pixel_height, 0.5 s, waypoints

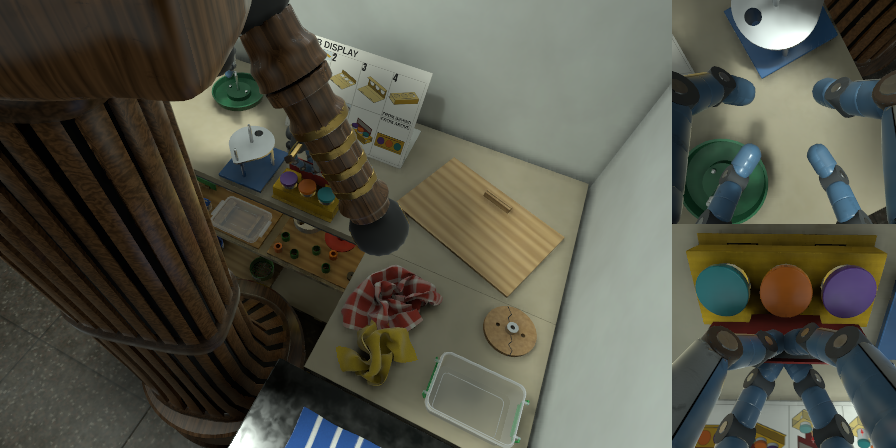R -38 985 863, 3 100 3, -32 -2 95, 3, tips 0 -11 178, 12 0 178, 0 11 179, -11 0 179. L -331 860 1097, 25 90 -36, -21 -31 -93, 72, tips 0 46 179, 46 0 179, 0 -45 179, -46 0 178. Base. Camera 1099, 2 83 56, 100 -3 0

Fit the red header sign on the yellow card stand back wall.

R312168100500500500497t498514491i483504489m498478486r524495484 L212073239500500500500t500500500i500500500m500500500r500500500 B500500500
